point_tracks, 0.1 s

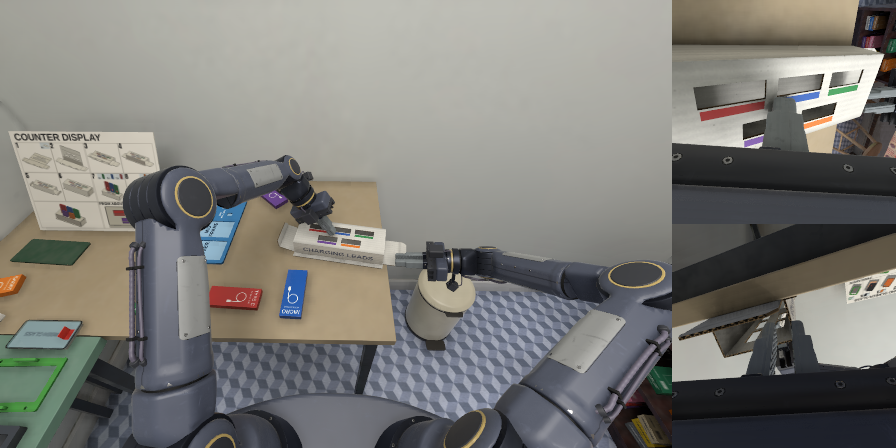R 179 101 775, -97 1 26, -21 58 -79, 14. L -14 18 801, 52 64 56, 84 -26 -48, 0. Base. Head 2 47. Camera 1467, 0 -68 -73
0: (444.2, 260.0, 0.744)
1: (398.7, 254.8, 0.789)
2: (398.4, 263.0, 0.762)
10: (306.2, 200.7, 0.733)
11: (332.9, 228.4, 0.796)
12: (327.2, 230.1, 0.806)
base: (0.000, 0.000, 0.000)
head: (0.030, 0.822)

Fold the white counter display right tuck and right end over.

0: (449.4, 260.6, 0.749)
1: (403.9, 255.1, 0.793)
2: (403.8, 261.9, 0.763)
10: (306.6, 201.8, 0.736)
11: (333.1, 229.3, 0.799)
12: (327.4, 231.0, 0.809)
